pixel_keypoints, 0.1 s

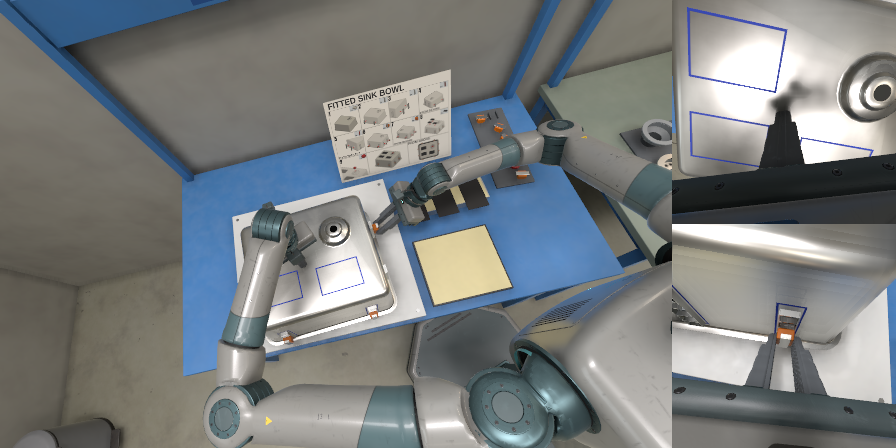R 141 9 1029, -46 50 74, -27 -87 41, 23. L -96 107 881, 13 39 91, 82 -56 12, 0. Base. Camera 1018, -13 -39 -91

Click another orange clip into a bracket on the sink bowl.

R563472500543508502540495498 L457538522470554520464560520 B500500500
